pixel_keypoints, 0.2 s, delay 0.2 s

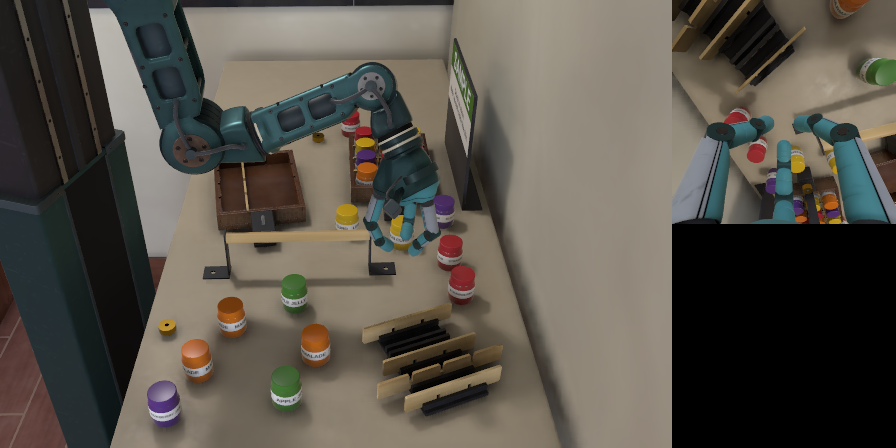R 103 25 1104, 1 80 60, -69 -43 59, 28, tips 0 -23 152, 19 11 152, -19 11 152. Base. Camera 1632, -1 -81 -59

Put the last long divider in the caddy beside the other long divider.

R599487422603604423583575430t500500500i500500500m500500500 B500500500
